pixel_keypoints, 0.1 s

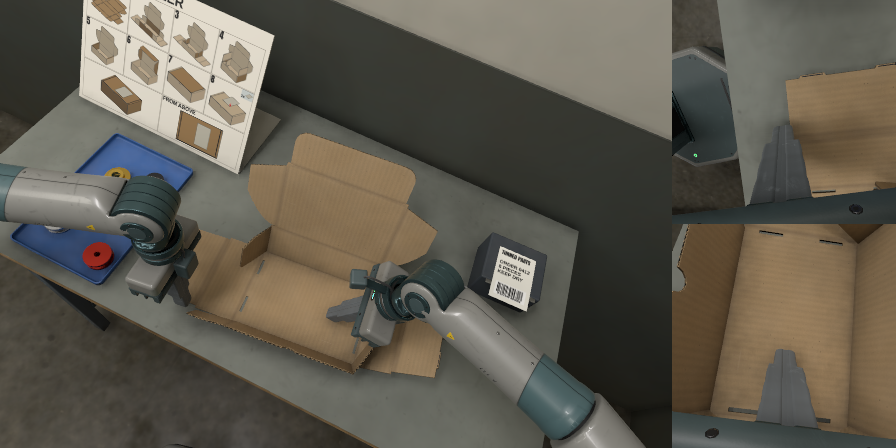R -2 170 818, -53 29 80, 32 -80 51, 0. L -275 132 777, -11 58 80, 30 -75 59, 0. Camera 806, 14 -49 -86

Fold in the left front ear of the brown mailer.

R534622516495643515499629515 L330594471347632477340651473
